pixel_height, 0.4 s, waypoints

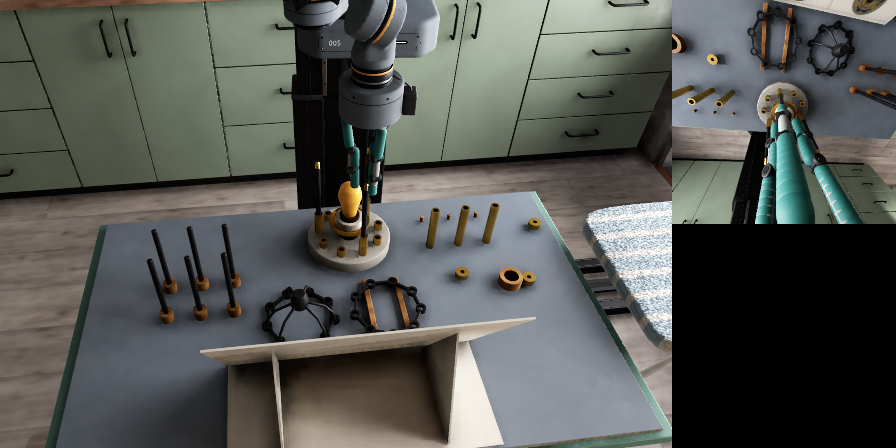R 58 643 786, 0 100 -1, -54 -1 -84, 25. Base. Camera 863, 0 69 72, 100 -1 0

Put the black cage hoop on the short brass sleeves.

R373180246501480500525
